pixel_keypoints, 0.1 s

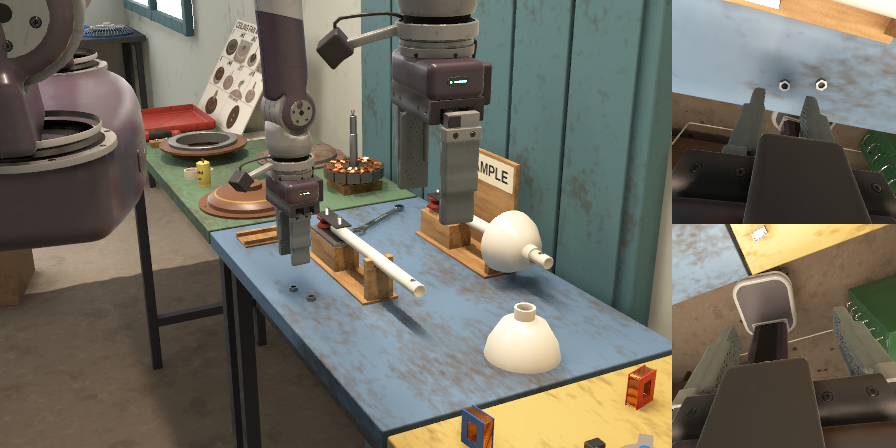R 88 -30 748, 2 94 35, 27 33 -91, 94. L -65 42 1279, 2 94 35, 44 30 -84, 38. Camera 1368, -2 -94 -35

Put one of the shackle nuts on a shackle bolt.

R598250500 L454440502466560503448542501
